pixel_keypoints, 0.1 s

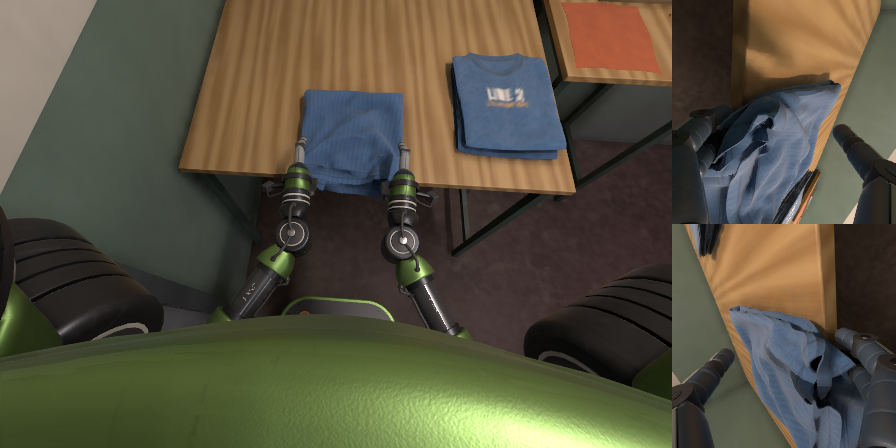R 152 -140 777, 5 -57 82, -14 81 57, 99, tips 0 -59 145, 12 57 147, -12 58 147. L -76 -155 783, 7 -57 82, -6 -82 -56, 98, tips 0 58 146, 12 -57 147, -12 -57 147. Base. Camera 727, 0 -35 -94

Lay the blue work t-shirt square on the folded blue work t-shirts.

R563453503563390508553446498t500510500i500491500m500492500 L463443504468381508472438498t500491500i500509500m500509500
